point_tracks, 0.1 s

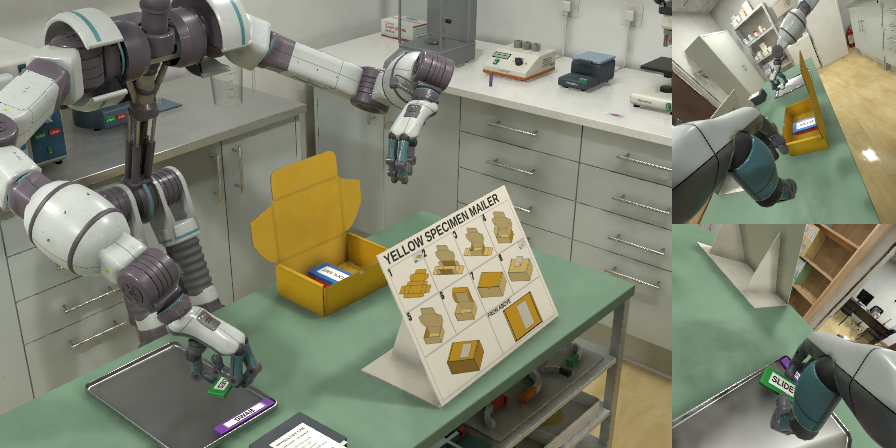R -204 297 1706, 3 91 42, 96 10 -27, 16, tips 25 33 133, 26 83 135, 9 55 81. L 159 -124 2198, -1 94 35, 42 -31 85, 44, tips 21 -26 153, 30 -90 155, 6 -90 154. Base. Camera 1905, -2 -91 -42
0: (218.3, 328.9, 1.655)
1: (214.7, 383.5, 1.711)
2: (232.7, 386.3, 1.701)
3: (0.025, 0.033, 0.133)
4: (0.026, 0.083, 0.135)
5: (0.009, 0.055, 0.081)
10: (404.3, 121.3, 2.155)
11: (407.0, 167.2, 2.225)
12: (397.4, 174.4, 2.170)
13: (0.021, -0.026, 0.153)
14: (0.030, -0.090, 0.155)
15: (0.006, -0.090, 0.154)
base: (0.000, 0.000, 0.000)

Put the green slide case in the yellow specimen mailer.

0: (218.9, 319.4, 1.654)
1: (216.2, 374.6, 1.709)
2: (232.5, 376.9, 1.700)
3: (0.025, 0.035, 0.132)
4: (0.027, 0.079, 0.133)
10: (404.3, 121.2, 2.156)
11: (407.0, 167.1, 2.225)
12: (397.4, 174.3, 2.171)
